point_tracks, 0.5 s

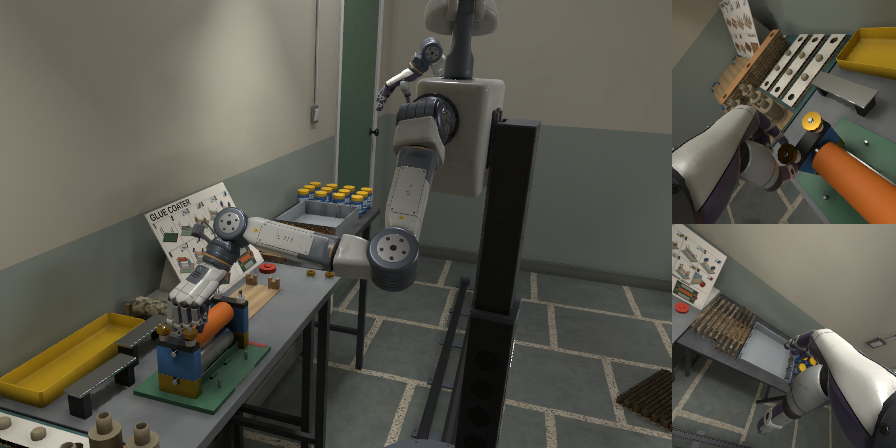R 202 -394 1881, -4 95 30, -91 -15 38, 96, tips 15 -12 123, 21 106 124, 4 106 125, -13 107 122, -28 104 102. L -289 211 1091, -4 95 30, 66 -20 72, 14, tips 14 -27 124, 15 -68 125, 6 -45 69, -10 -42 62, -22 -41 56. Base. Camera 701, 4 -95 -30
0: (396.6, 71.4, 1.845)
1: (410.5, 109.0, 1.860)
2: (378.1, 106.5, 1.903)
3: (0.015, -0.012, 0.123)
4: (0.021, 0.106, 0.124)
5: (0.004, 0.106, 0.125)
6: (-0.013, 0.107, 0.122)
7: (-0.028, 0.104, 0.102)
10: (186.7, 273.5, 1.055)
11: (196.4, 326.7, 1.103)
12: (181.8, 332.6, 1.078)
13: (0.014, -0.027, 0.124)
14: (0.015, -0.068, 0.125)
15: (0.006, -0.045, 0.069)
16: (-0.010, -0.042, 0.062)
17: (-0.022, -0.041, 0.056)
base: (0.000, 0.000, 0.000)

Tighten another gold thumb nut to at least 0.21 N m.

10: (186.6, 273.5, 1.055)
11: (193.4, 327.9, 1.098)
12: (184.8, 331.3, 1.083)
13: (0.011, -0.043, 0.121)
14: (0.019, -0.052, 0.121)
